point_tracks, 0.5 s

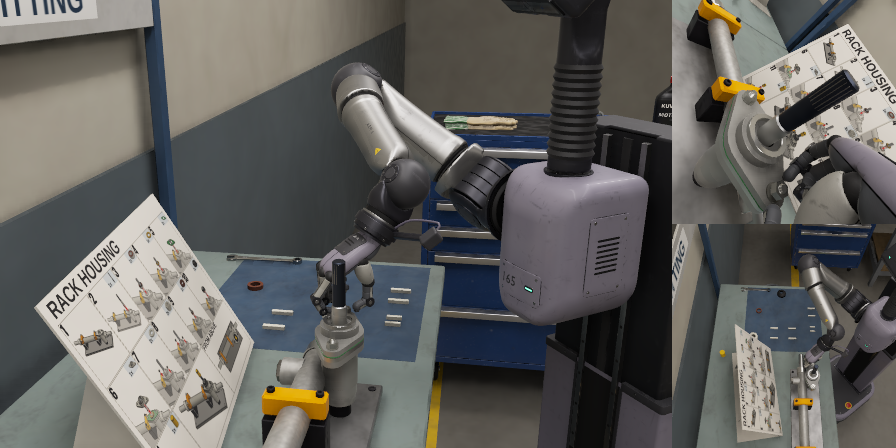R 11 127 998, 0 95 32, -92 12 -36, 15, tips 14 20 90, 14 59 91, 5 37 62, -8 34 55. Base. Camera 572, -1 -95 -31
0: (343.2, 232.6, 0.960)
1: (354.4, 311.5, 1.004)
2: (331.4, 315.7, 0.992)
3: (0.014, 0.020, 0.090)
4: (0.014, 0.059, 0.091)
5: (0.005, 0.037, 0.062)
6: (-0.008, 0.034, 0.055)
base: (0.000, 0.000, 0.000)

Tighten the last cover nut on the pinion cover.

0: (343.2, 233.0, 0.960)
1: (352.0, 312.3, 1.002)
2: (334.0, 315.7, 0.992)
3: (0.015, 0.025, 0.090)
4: (0.015, 0.054, 0.091)
5: (0.005, 0.037, 0.061)
